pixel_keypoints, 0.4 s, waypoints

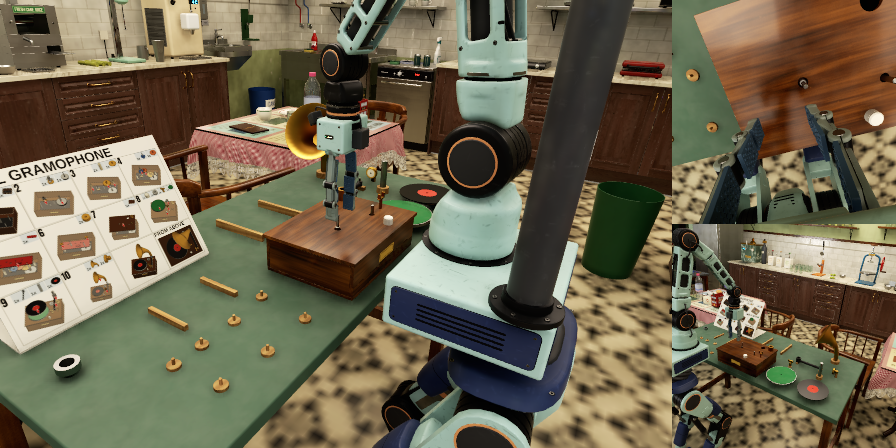R 10 -39 936, -2 91 42, 53 -35 77, 55. Base. Camera 530, 3 -91 -42

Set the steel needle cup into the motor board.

R432404396421506398447486404 B500500500
